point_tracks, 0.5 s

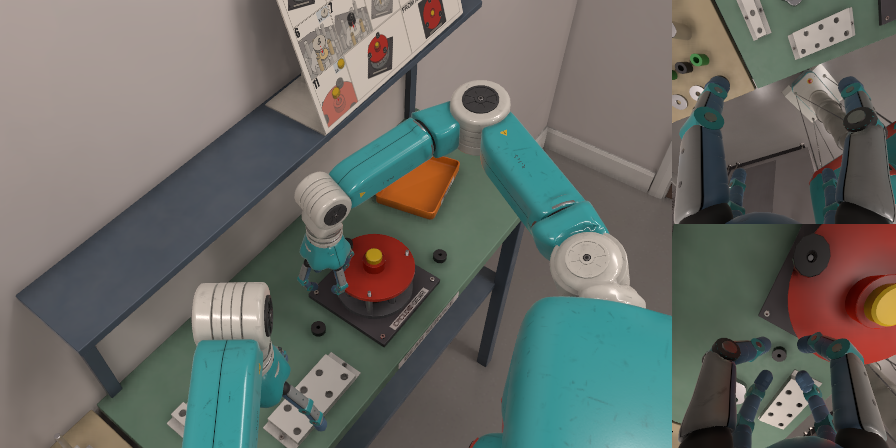R -17 96 1215, 2 62 79, 58 63 -51, 40, tips 0 -26 123, 27 0 123, 0 27 123, -26 0 123. L -90 228 831, 6 64 77, 27 -75 61, 126, tips 0 73 123, 73 0 123, 0 -73 123, -73 0 123. Camera 1100, -5 -64 -77
0: (323.6, 236.0, 1.121)
1: (316.1, 265.3, 1.231)
2: (335.1, 287.7, 1.200)
3: (0.000, -0.026, 0.123)
4: (0.027, 0.000, 0.123)
5: (0.000, 0.027, 0.123)
6: (-0.026, 0.000, 0.123)
10: (247.0, 361.2, 0.739)
11: (280.8, 356.8, 0.875)
12: (241.3, 466.0, 0.786)
13: (0.000, 0.073, 0.123)
14: (0.073, 0.000, 0.123)
15: (0.000, -0.073, 0.123)
16: (-0.073, 0.000, 0.123)

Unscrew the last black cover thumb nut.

0: (342.6, 202.5, 1.156)
1: (347.1, 230.9, 1.269)
2: (334.4, 254.9, 1.236)
3: (0.000, -0.027, 0.123)
6: (-0.027, 0.000, 0.123)
10: (247.0, 361.2, 0.739)
11: (280.8, 356.9, 0.875)
12: (241.3, 466.0, 0.786)
